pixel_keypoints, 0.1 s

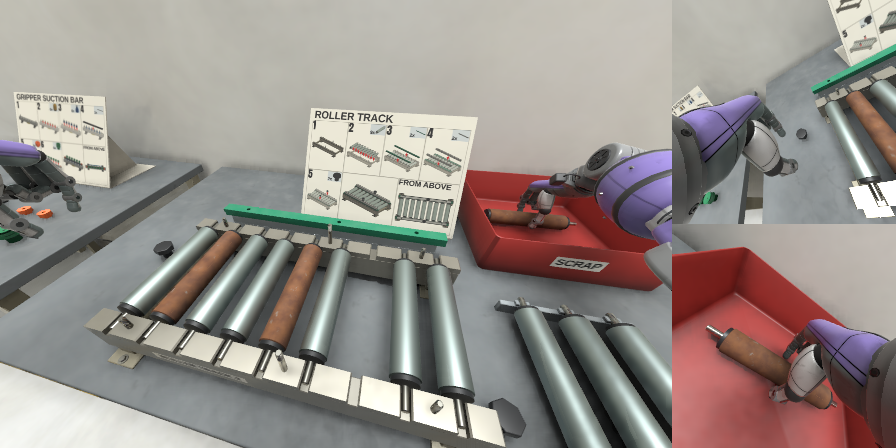R 522 -21 614, 0 78 63, 18 -62 77, 34, tips 15 13 124, 15 81 125, 6 43 74, -10 40 66. L -404 -12 319, 0 78 63, 0 63 -78, 26, tips 15 -18 124, 15 -76 125, 7 -43 74, -10 -40 66. Base. Head 0 39. Camera 1203, 0 -78 -63

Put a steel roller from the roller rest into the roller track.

R719419481696487488688473479t500500500i500500500m500500499r500500500 L137354501199503495235471506t500500500m500500500r500500499 B500500500
